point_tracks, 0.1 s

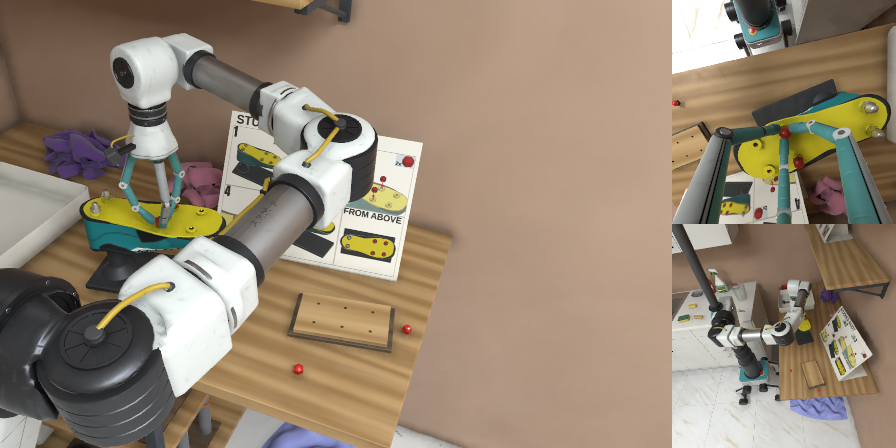R -322 -9 1061, -8 80 59, -49 -55 68, 14, tips 0 -12 199, 13 8 199, -11 7 199. Camera 840, 8 -80 -60
0: (153.1, 161.8, 0.990)
1: (162.4, 223.3, 1.050)
2: (157.2, 213.2, 1.073)
3: (0.000, -0.012, 0.199)
4: (0.013, 0.008, 0.199)
5: (-0.011, 0.007, 0.199)

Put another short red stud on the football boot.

0: (153.6, 164.0, 0.993)
1: (161.8, 223.2, 1.057)
2: (158.6, 217.1, 1.071)
3: (0.000, 0.002, 0.194)
4: (-0.009, -0.004, 0.189)
5: (0.010, -0.003, 0.190)
